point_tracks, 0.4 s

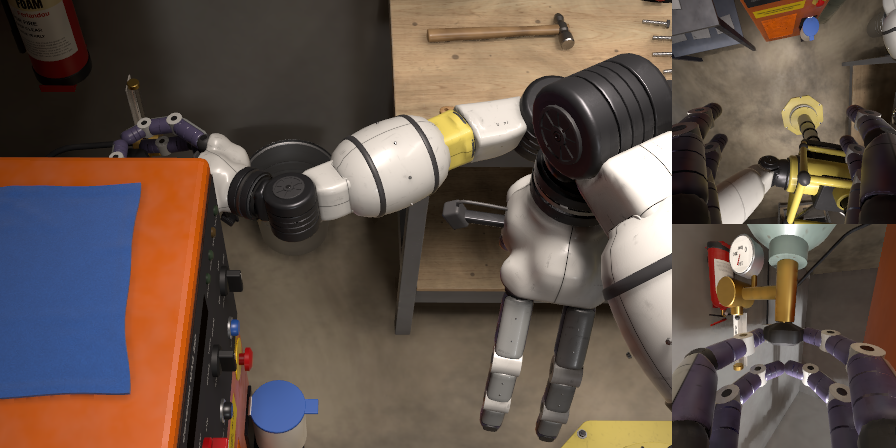R -361 -124 1524, -86 -29 41, -47 75 -47, 57, tips 29 -41 235, 29 41 233, -29 12 226, -29 -11 226. L 217 112 979, 0 60 80, 20 -79 58, 202, tips 29 117 235, 29 -117 234, -29 -117 234, -29 117 234. Camera 2169, 0 -60 -80
0: (184.2, 170.5, 1.475)
1: (142.6, 137.2, 1.542)
2: (117.3, 168.1, 1.507)
3: (0.029, -0.041, 0.235)
4: (0.029, 0.041, 0.233)
5: (-0.029, 0.012, 0.226)
6: (-0.029, -0.011, 0.226)
10: (548.6, 263.3, 0.882)
11: (533.7, 243.9, 1.043)
12: (520.5, 412.4, 0.914)
13: (0.029, 0.117, 0.235)
14: (0.029, -0.117, 0.234)
15: (-0.029, -0.117, 0.234)
16: (-0.029, 0.117, 0.234)

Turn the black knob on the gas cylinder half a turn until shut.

0: (182.8, 172.0, 1.472)
1: (141.0, 139.8, 1.538)
2: (119.2, 164.1, 1.509)
3: (0.029, -0.015, 0.227)
4: (0.028, 0.009, 0.224)
5: (-0.029, 0.010, 0.225)
6: (-0.029, -0.009, 0.224)
10: (548.6, 263.5, 0.882)
11: (533.8, 244.0, 1.043)
12: (520.5, 412.5, 0.914)
